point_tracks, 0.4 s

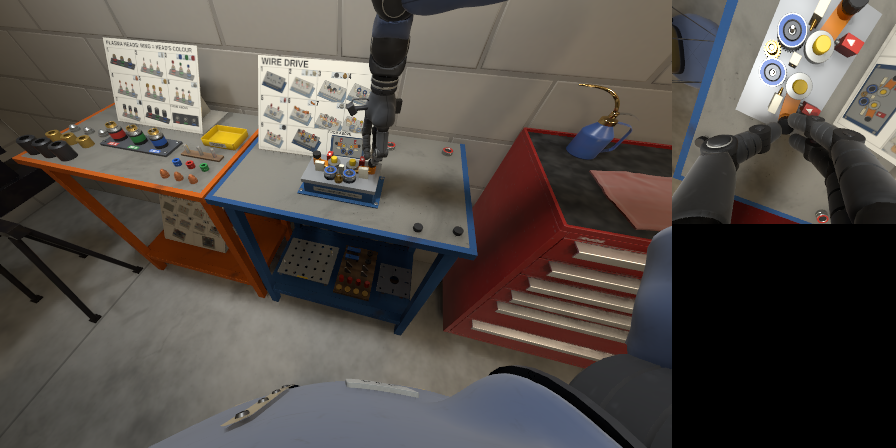R 109 -195 694, 0 63 78, -15 -77 62, 8, tips 0 -14 176, 15 14 178, -15 18 179. Base. Camera 535, 0 -63 -77
0: (378.9, 113.3, 0.601)
1: (374.3, 157.5, 0.685)
2: (371.9, 151.8, 0.702)
3: (0.000, -0.014, 0.176)
4: (0.015, 0.014, 0.178)
5: (-0.015, 0.018, 0.179)
base: (0.000, 0.000, 0.000)

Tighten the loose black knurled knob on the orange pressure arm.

0: (378.5, 112.4, 0.599)
1: (375.2, 156.9, 0.683)
2: (370.8, 151.0, 0.700)
3: (0.000, -0.017, 0.176)
4: (0.015, 0.015, 0.178)
5: (-0.015, 0.016, 0.178)
